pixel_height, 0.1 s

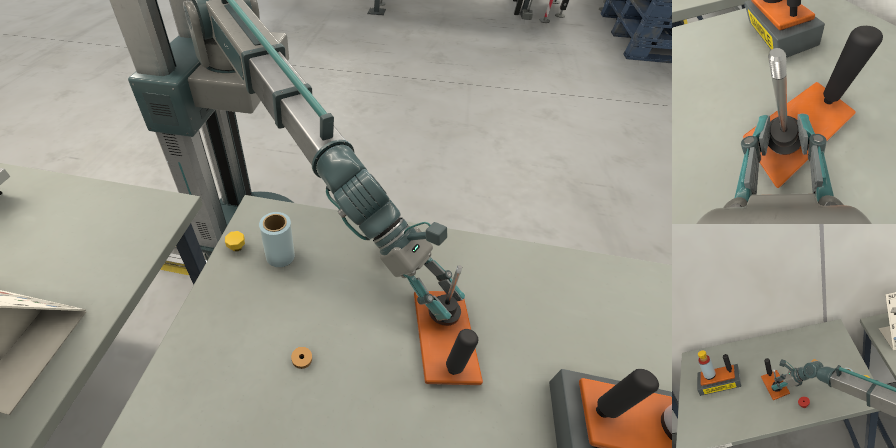R 185 591 371, 63 57 -53, -64 0 -77, 35. Camera 644, 0 73 68, 100 0 0

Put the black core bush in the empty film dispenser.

R445304044500500500492
